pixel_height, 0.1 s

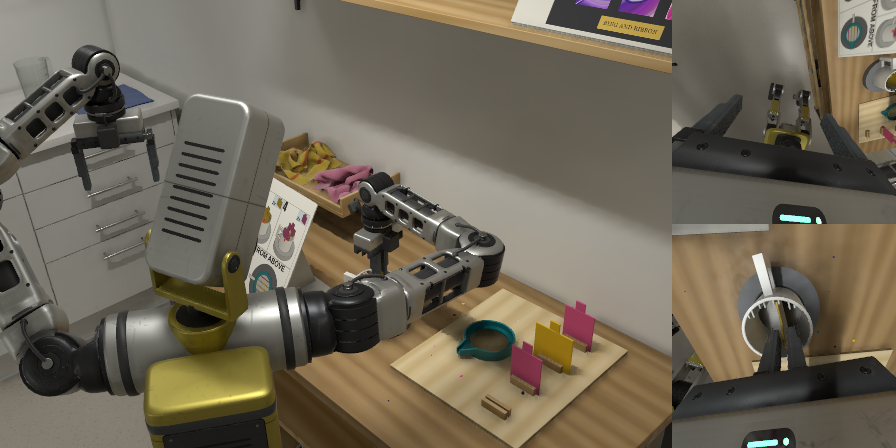R 46 903 1326, 0 100 0, 67 0 74, 10. L -419 564 1171, 0 100 0, 98 0 18, 110. Base. Camera 1026, -3 50 86, 100 6 0

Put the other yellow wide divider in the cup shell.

R379270128500500500501 L120177462 B500500500
